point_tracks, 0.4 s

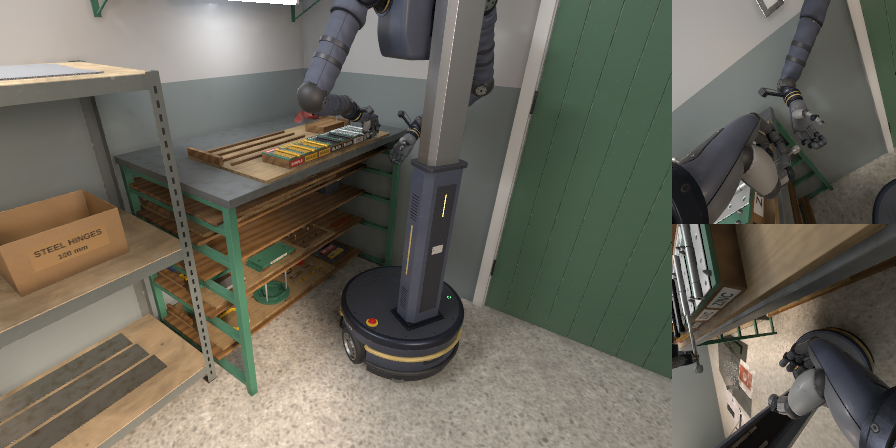R 263 -306 1641, -29 53 -80, -56 58 59, 45, tips 15 17 124, 21 77 125, 4 77 125, -12 78 122, -27 80 109. L 159 -362 1574, 29 74 61, -60 64 -48, 0, tips 19 -36 107, 19 -50 108, 7 -45 63, -10 -43 56, -22 -42 51. Base. Camera 1314, 1 -89 -46
0: (400.0, 142.4, 1.736)
1: (400.7, 147.2, 1.621)
2: (390.8, 157.6, 1.660)
3: (0.015, 0.017, 0.124)
4: (0.021, 0.077, 0.125)
5: (0.004, 0.077, 0.125)
6: (-0.012, 0.078, 0.122)
7: (-0.027, 0.080, 0.109)
10: (366.5, 109.2, 1.500)
11: (372.0, 137.1, 1.569)
12: (374.6, 134.5, 1.578)
13: (0.019, -0.036, 0.107)
14: (0.019, -0.050, 0.108)
15: (0.007, -0.045, 0.063)
16: (-0.010, -0.043, 0.056)
17: (-0.022, -0.042, 0.051)
base: (0.000, 0.000, 0.000)

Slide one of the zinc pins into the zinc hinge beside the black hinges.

0: (400.0, 142.4, 1.736)
1: (400.8, 147.2, 1.621)
2: (390.8, 157.6, 1.660)
3: (0.015, 0.016, 0.124)
4: (0.021, 0.078, 0.126)
5: (0.004, 0.076, 0.125)
6: (-0.012, 0.077, 0.122)
10: (362.6, 108.7, 1.510)
11: (368.2, 136.4, 1.578)
12: (370.9, 133.9, 1.588)
13: (0.018, -0.046, 0.101)
14: (0.021, -0.043, 0.103)
15: (0.006, -0.045, 0.063)
16: (-0.010, -0.044, 0.055)
17: (-0.021, -0.041, 0.051)
